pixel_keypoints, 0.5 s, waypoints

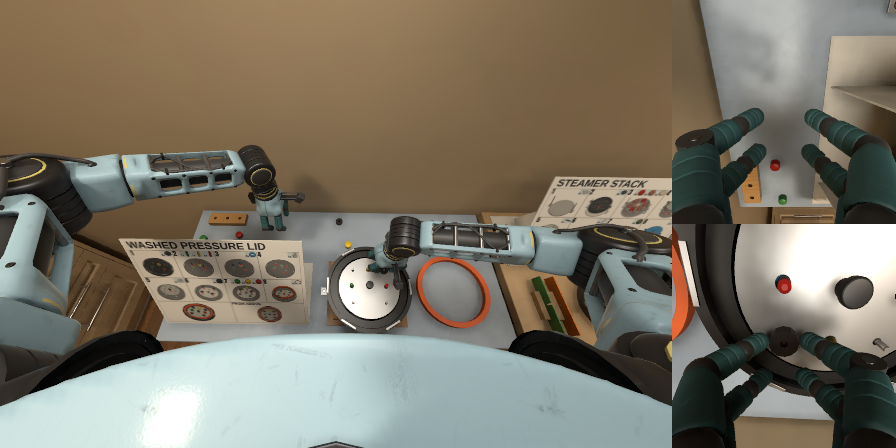R 142 118 666, -1 41 91, -100 6 -3, 26, tips 19 -21 131, 19 21 131, -19 19 130, -19 -19 130. L -170 -12 665, 0 49 87, -3 87 -49, 34, tips 18 25 131, 19 -25 131, -19 -25 131, -19 25 131. Base. Head 0 60. Camera 729, 0 -49 -87

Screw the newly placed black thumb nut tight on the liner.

R557539502553560497545555506t500520492i500471487m500472487r500527487 L432456500441502503443483497t500501500i500500500m500500500r500500500 B500500500
